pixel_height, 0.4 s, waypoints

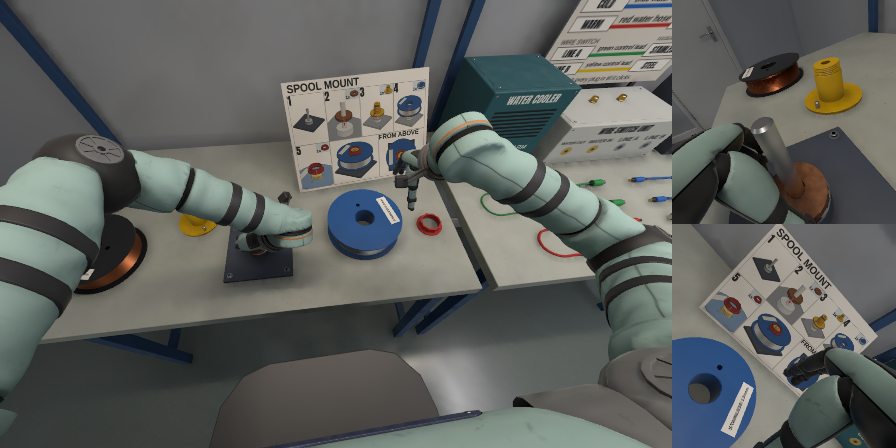R 148 400 369, 0 100 0, -13 0 99, 81, tips 13 -10 103, 18 89 104, 3 90 105. L -197 568 331, -12 91 40, 96 0 29, 54, tips 13 6 105, 13 -85 105, 5 -37 62. Base. Camera 612, 1 82 57, 100 -1 0

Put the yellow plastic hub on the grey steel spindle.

R403186212t500500500 L246226116500500500501t500501500i500501500m500500500 B500500500
